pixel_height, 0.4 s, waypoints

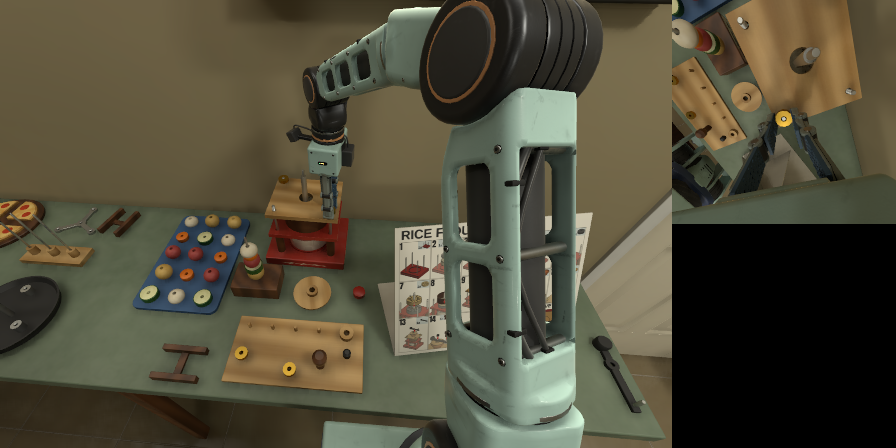R -14 494 536, 1 100 -1, 22 0 98, 25. Base. Head 4 46. Camera 706, 0 72 69, 100 0 0

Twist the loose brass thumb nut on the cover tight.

R329204213502611500494
